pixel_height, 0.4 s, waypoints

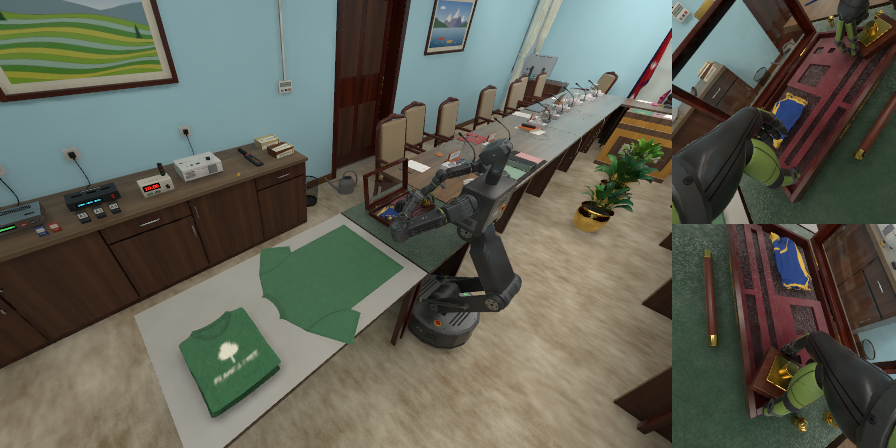R 692 1096 1673, 22 97 0, -97 22 -2, 85, tips 15 -4 125, 23 94 128, 6 98 125, -10 40 66, -21 39 60. L 474 1042 1450, 0 100 0, 29 0 -96, 56, tips 15 -11 124, 21 -83 125, 4 -82 125, -12 -83 122, -28 -85 109. Base. Camera 1147, 2 62 79, 100 -4 0

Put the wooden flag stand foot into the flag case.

R425202046501500499503t500500500i500507496m500500500r500500499l500500500 L402213104500500500499t500500500i500500500m500500500r500500500l500500500
